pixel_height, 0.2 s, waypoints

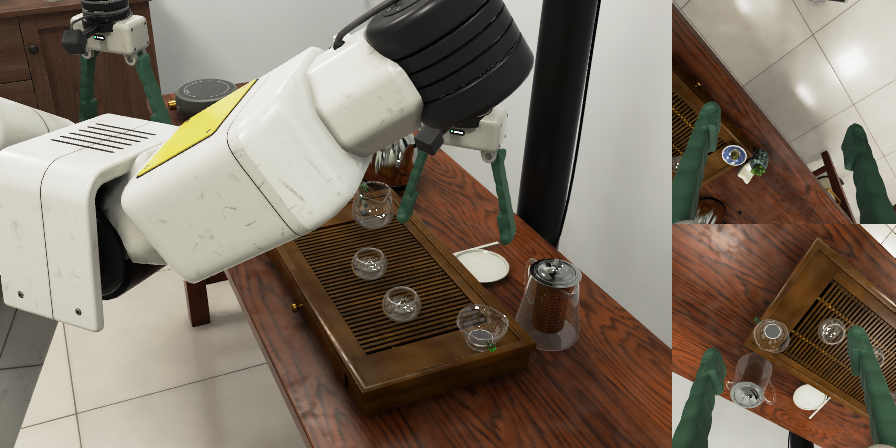R 149 540 879, 0 100 0, -91 0 40, 124. L -319 479 1069, 0 100 0, -92 0 40, 124. Camera 830, -1 52 85, 100 1 0

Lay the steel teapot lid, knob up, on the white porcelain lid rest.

R454230276 L126132337500500500500
